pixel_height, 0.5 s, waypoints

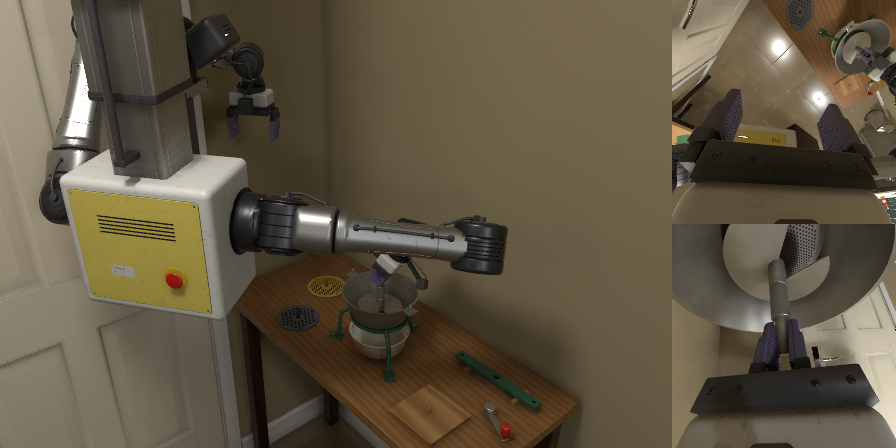R 103 841 1321, -42 86 27, -53 0 -85, 14. L -205 465 1390, 0 100 0, 97 0 -26, 94. Base. Camera 1069, -1 46 89, 100 1 0

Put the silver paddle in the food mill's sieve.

R378282207500500500487 L253131604 B500500500
